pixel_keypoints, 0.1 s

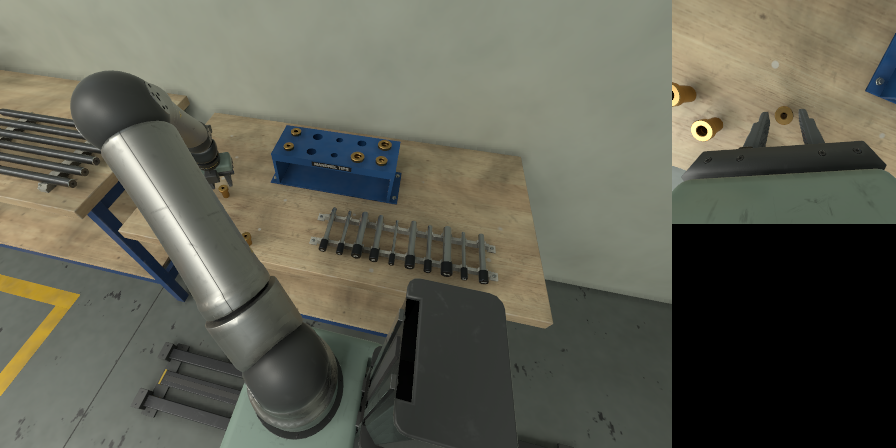R -351 -124 927, -7 37 93, 97 -18 14, 42. Base. Camera 727, 0 -60 -80

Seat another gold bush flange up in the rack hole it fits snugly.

R373410511
